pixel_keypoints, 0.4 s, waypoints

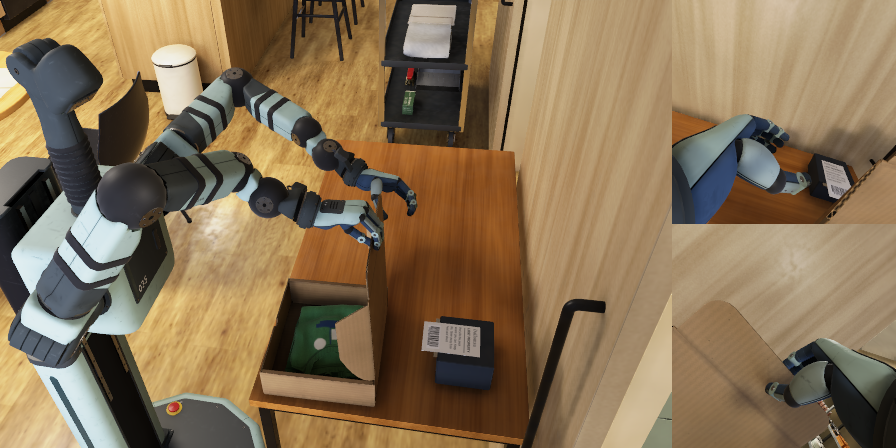R 69 25 1093, 61 66 44, 77 -39 -50, 5, tips 13 27 105, 18 46 106, 4 43 105, -11 44 103. L 131 -27 1298, 31 87 -37, -94 24 -24, 50, tips 13 -8 104, 17 -70 105, 4 -71 105, -11 -71 102. Base. Camera 1869, -4 -76 -65

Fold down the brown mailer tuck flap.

R480461515529523501536516502t501514496i499495497m500499499r500499499 L541409500546484501575474500t500500500i500500500m500500500r500500500 B500500500
